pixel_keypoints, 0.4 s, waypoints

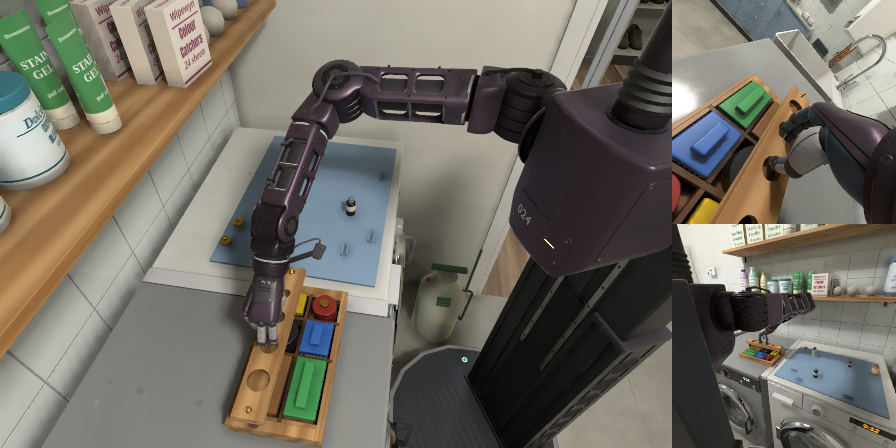R -112 191 738, -3 71 71, -17 69 -70, 24, tips 13 21 104, 20 57 105, 5 57 105, -8 36 47, -18 35 43. Base. Camera 1603, -1 -69 -72

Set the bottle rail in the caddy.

R432596499442638502434673497t500496500i500503500m500503500r500500500l500499500 B500500500
